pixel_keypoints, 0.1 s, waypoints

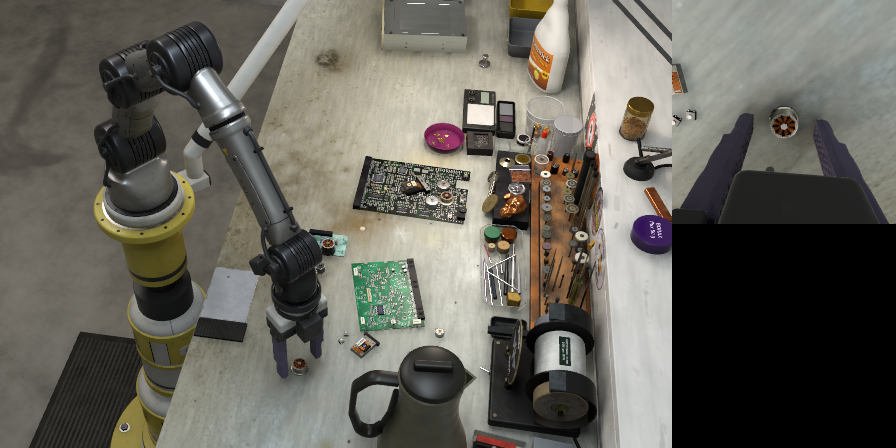R -56 206 1330, 0 69 73, -81 43 -41, 50. Camera 1132, 0 -69 -73

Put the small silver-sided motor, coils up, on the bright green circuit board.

R460632504
